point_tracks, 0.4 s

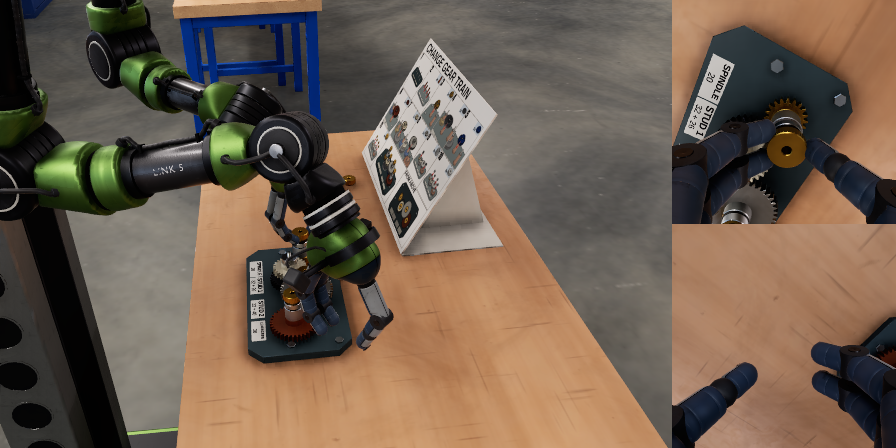R 11 126 807, 2 85 53, -79 -31 53, 38, tips 0 -28 145, 12 27 146, -12 27 147. L -63 12 1130, 1 85 53, 87 -27 41, 19, tips 0 22 145, 12 -14 147, -12 -14 147. Base. Camera 698, -2 -85 -53
0: (342.2, 245.4, 0.743)
1: (363.3, 337.1, 0.791)
2: (325.2, 318.2, 0.822)
3: (0.000, -0.028, 0.145)
4: (0.012, 0.027, 0.146)
5: (-0.012, 0.027, 0.147)
10: (294.9, 166.9, 1.066)
11: (308.3, 226.8, 1.138)
12: (287.6, 233.2, 1.122)
13: (0.000, 0.022, 0.145)
14: (0.012, -0.014, 0.147)
15: (-0.012, -0.014, 0.147)
base: (0.000, 0.000, 0.000)

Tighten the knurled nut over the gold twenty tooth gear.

0: (342.4, 245.5, 0.743)
1: (363.5, 337.3, 0.791)
2: (325.4, 318.3, 0.822)
5: (-0.012, 0.028, 0.147)
10: (294.5, 166.9, 1.067)
11: (304.9, 230.8, 1.128)
12: (290.9, 229.1, 1.133)
13: (0.000, 0.014, 0.143)
14: (0.012, -0.007, 0.143)
15: (-0.012, -0.006, 0.144)
